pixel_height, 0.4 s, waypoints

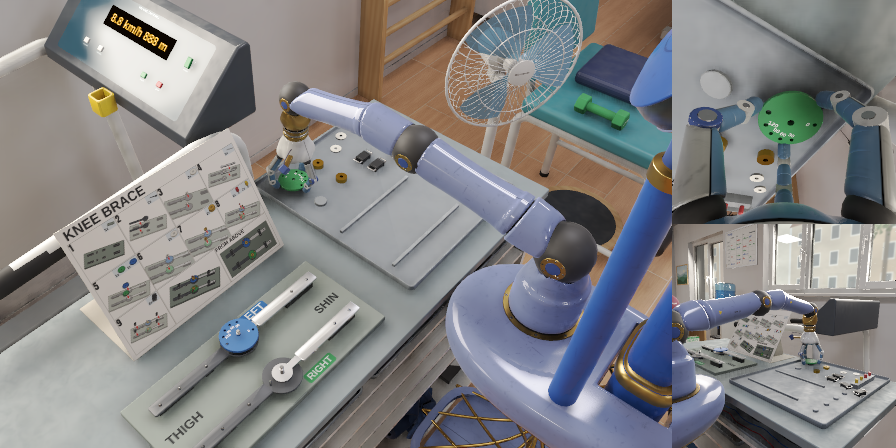R -88 1107 1220, -3 100 3, -71 -4 70, 72, tips 0 -35 146, 42 24 147, -42 24 147. Base. Camera 1138, 1 72 69, 100 -1 0

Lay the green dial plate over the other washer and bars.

R299181034501528500485t500505499i490497499m510497499 B500500500
